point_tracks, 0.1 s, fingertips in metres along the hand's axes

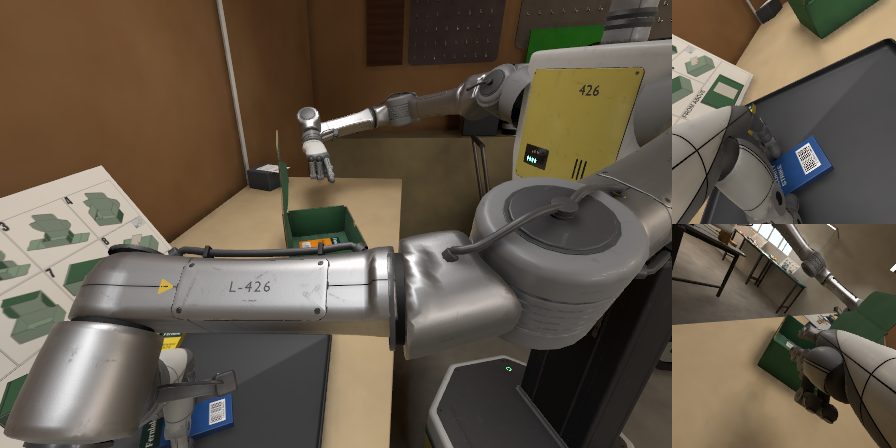R -37 -115 995, 9 98 20, 16 19 -97, 0, tips 30 105 101, 29 155 105, 5 37 83, -10 34 77. L -189 258 421, 5 91 42, 33 38 -86, 30, tips 14 -18 123, 17 -82 123, 7 -47 80, -11 -44 71. Camera 1263, -4 -90 -43
0: (319.1, 145.6, 0.971)
1: (322.6, 185.4, 1.004)
2: (323.4, 185.9, 0.985)
3 thumb: (0.030, 0.105, 0.101)
4 index: (0.029, 0.155, 0.105)
5 middle: (0.005, 0.037, 0.083)
6 ring: (-0.010, 0.034, 0.077)
10: (164.8, 353.9, 0.371)
11: (188.4, 440.2, 0.400)
12: (190.5, 405.2, 0.442)
13 thumb: (0.014, -0.018, 0.123)
14 index: (0.017, -0.082, 0.123)
15 middle: (0.007, -0.047, 0.080)
16 ring: (-0.011, -0.044, 0.071)

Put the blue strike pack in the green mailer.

0: (319.0, 145.7, 0.970)
1: (322.5, 185.4, 1.004)
2: (323.3, 185.9, 0.985)
4 index: (0.029, 0.154, 0.105)
10: (165.0, 355.2, 0.371)
11: (188.6, 439.6, 0.402)
12: (190.4, 408.2, 0.440)
13 thumb: (0.015, -0.023, 0.122)
14 index: (0.017, -0.078, 0.123)
